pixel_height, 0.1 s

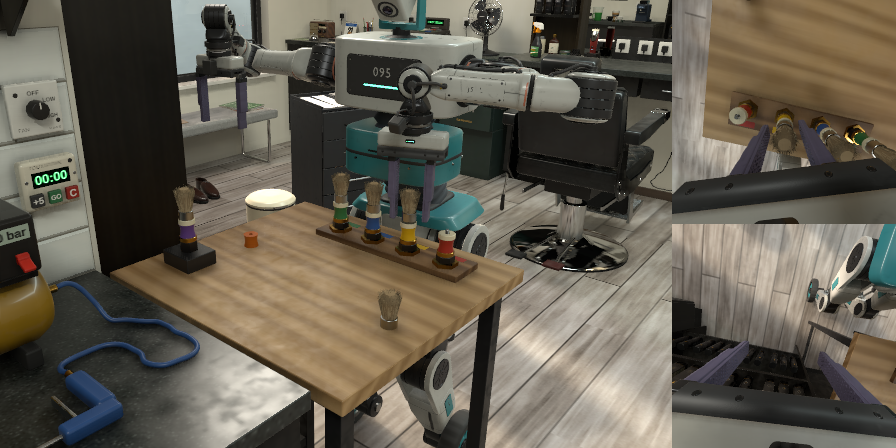R -295 361 1635, 0 100 0, 80 0 -61, 128. L 148 443 1169, 0 100 0, -94 0 34, 54. Base. Camera 542, 0 37 93, 100 0 0

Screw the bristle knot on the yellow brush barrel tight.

R222120180500500500500 L409212098500446500500
